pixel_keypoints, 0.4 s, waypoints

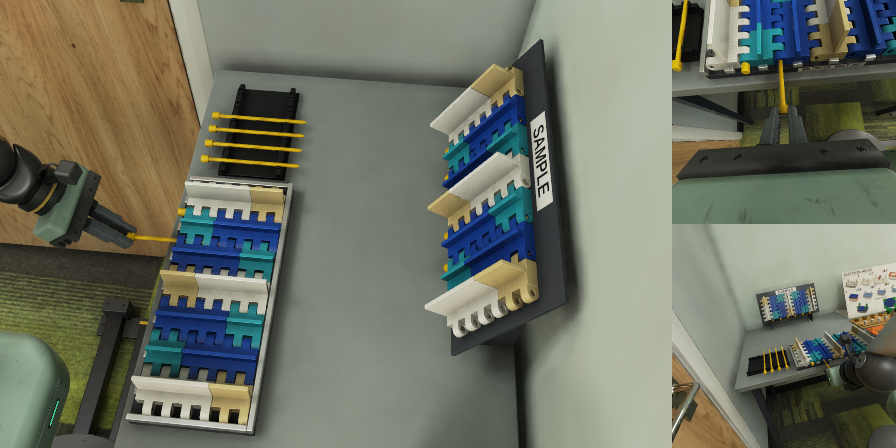R -317 17 999, 64 46 61, -10 84 -53, 10. Base. Camera 1695, 0 -54 -84

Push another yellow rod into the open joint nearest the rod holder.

R258463496328512494325528499 B500500500
